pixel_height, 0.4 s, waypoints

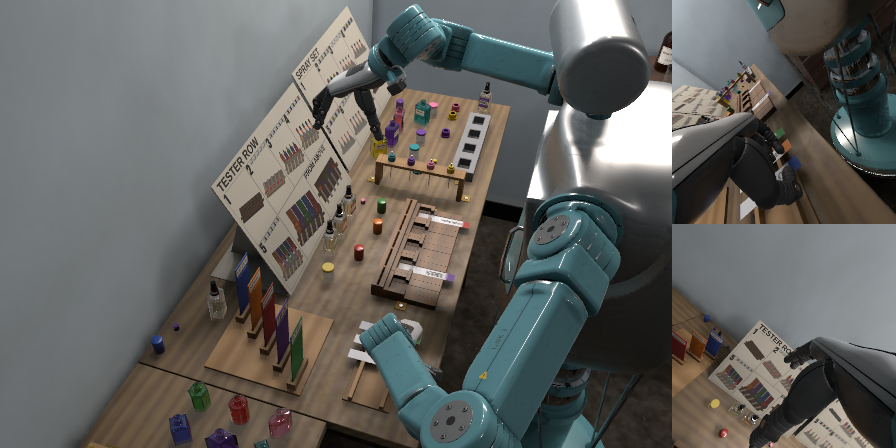R 19 651 979, 0 100 0, -93 0 36, 96, tips 15 -12 123, 21 106 124, 4 106 125. L 126 1003 711, 0 100 0, -33 0 -94, 12, tips 17 -28 106, 17 -66 108, 7 -44 74. Base. Camera 1030, 0 67 74, 100 0 0

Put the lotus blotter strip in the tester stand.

L404369011500498500501t500500500i500500500m500501499
